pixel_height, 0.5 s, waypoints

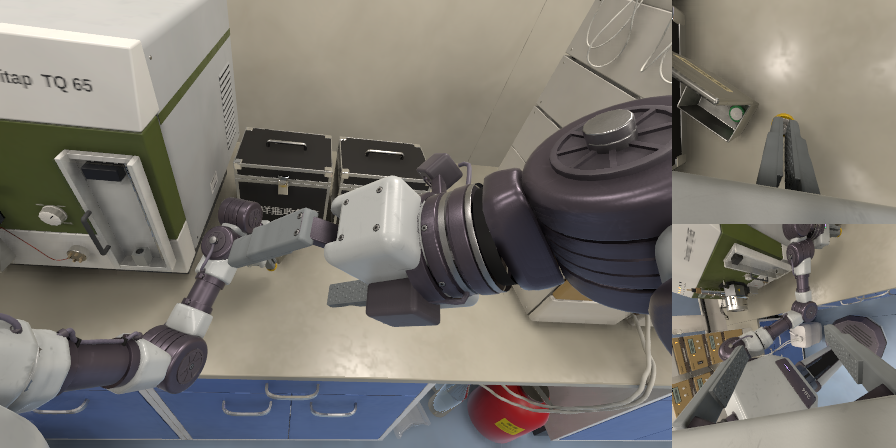R -5 236 172, -65 70 29, 75 64 13, 104. L -87 708 543, 27 95 15, -10 19 -98, 5. Camera 767, 9 69 71, 99 -12 0

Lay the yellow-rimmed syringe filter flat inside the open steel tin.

R296274531 L276235060501506516495
